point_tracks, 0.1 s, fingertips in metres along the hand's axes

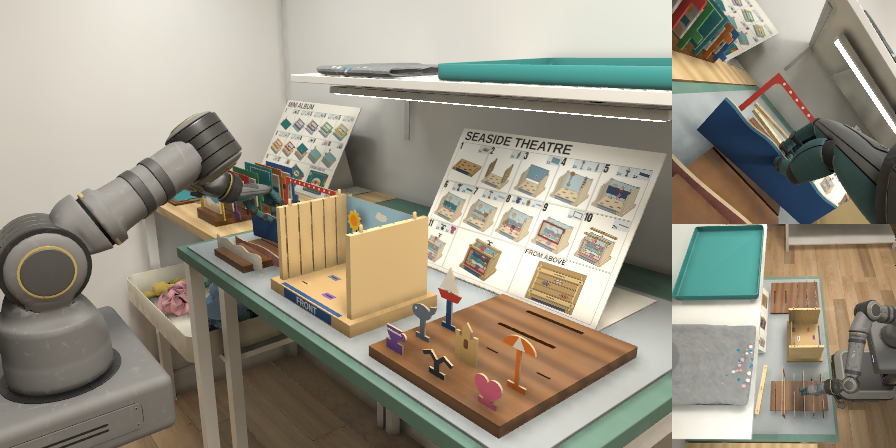R -145 -8 1283, 37 82 44, 73 -55 41, 0, tips 14 41 101, 18 52 106, 4 53 104. Base. Camera 445, -2 -96 -29
0: (245.3, 172.6, 1.231)
1: (265.6, 221.9, 1.279)
2: (272.7, 216.9, 1.288)
3 thumb: (0.014, 0.041, 0.101)
4 index: (0.018, 0.052, 0.106)
5 middle: (0.004, 0.053, 0.104)
base: (0.000, 0.000, 0.000)

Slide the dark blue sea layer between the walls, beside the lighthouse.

0: (246.1, 173.4, 1.229)
1: (265.2, 222.6, 1.280)
2: (272.4, 217.7, 1.288)
3 thumb: (0.015, 0.046, 0.098)
4 index: (0.018, 0.047, 0.104)
5 middle: (0.004, 0.051, 0.104)
